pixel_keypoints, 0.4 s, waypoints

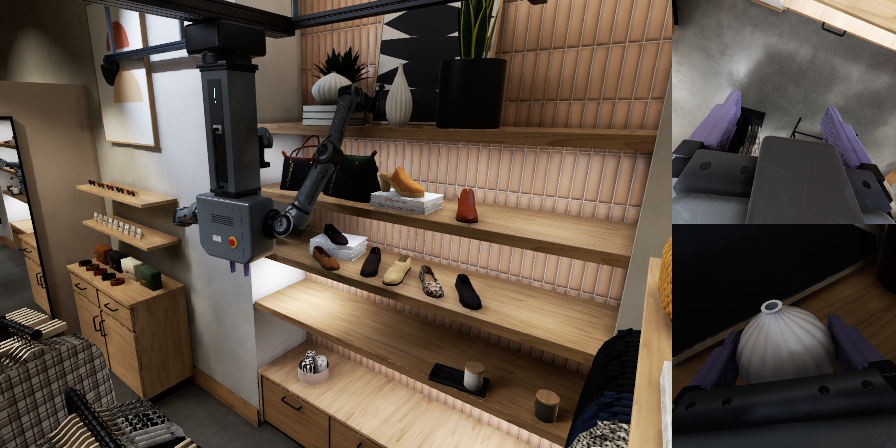R 290 -505 1819, 89 15 42, 38 25 -89, 94. L -551 276 2270, 0 96 27, 85 14 -51, 94. Base. Camera 1131, 0 -96 -27

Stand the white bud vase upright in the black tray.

R540327502555338502568338502 L402541500 B500500500
